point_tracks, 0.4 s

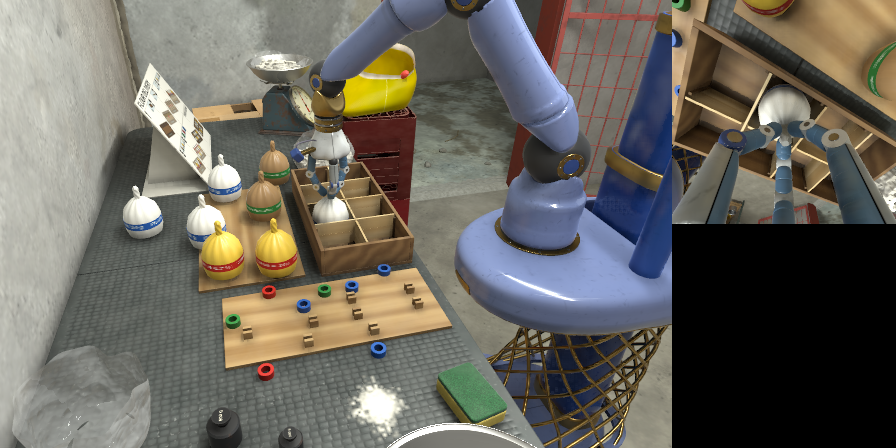R -14 -75 1075, 1 85 53, -24 -51 82, 9, tips 0 -11 147, 12 7 147, -11 6 146. Base. Camera 632, -1 -85 -53
0: (327.9, 139.9, 1.011)
1: (330.5, 192.7, 1.063)
2: (327.5, 186.8, 1.087)
3: (0.000, -0.011, 0.147)
4: (0.012, 0.007, 0.147)
5: (-0.011, 0.006, 0.146)
base: (0.000, 0.000, 0.000)

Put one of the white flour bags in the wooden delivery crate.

0: (327.7, 140.7, 1.012)
1: (330.7, 194.1, 1.061)
2: (327.1, 186.8, 1.091)
3: (0.000, -0.017, 0.147)
4: (0.016, 0.009, 0.147)
5: (-0.015, 0.009, 0.146)
